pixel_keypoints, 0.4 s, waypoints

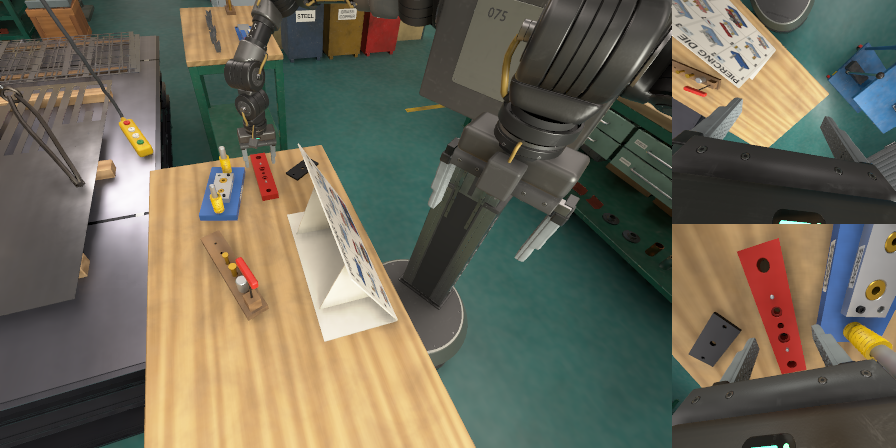R -250 -208 1101, -7 65 76, -95 20 -25, 75. L 177 -3 413, -6 65 76, 74 54 -40, 110. Base. Camera 1635, 6 -65 -76

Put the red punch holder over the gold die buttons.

R423368519439411516413416517 L688375500 B500500500
